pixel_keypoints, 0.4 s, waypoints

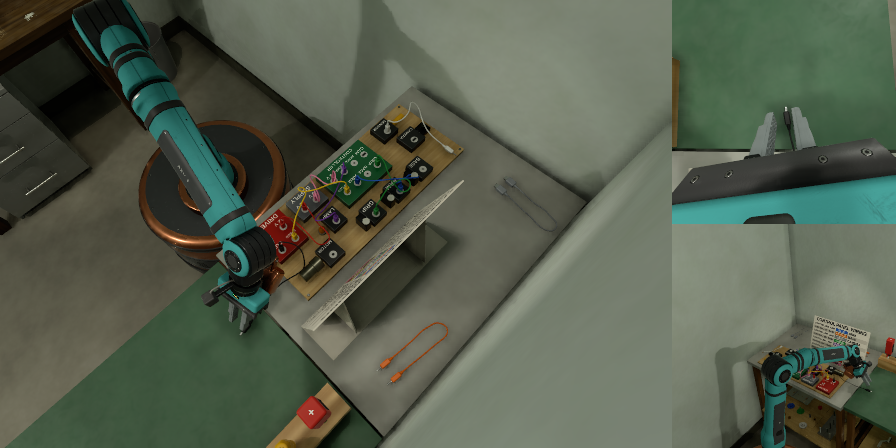R -225 224 971, -24 75 61, -81 -50 30, 23. Camera 1019, -7 -43 -90

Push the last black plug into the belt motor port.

R410594508412652508398636508
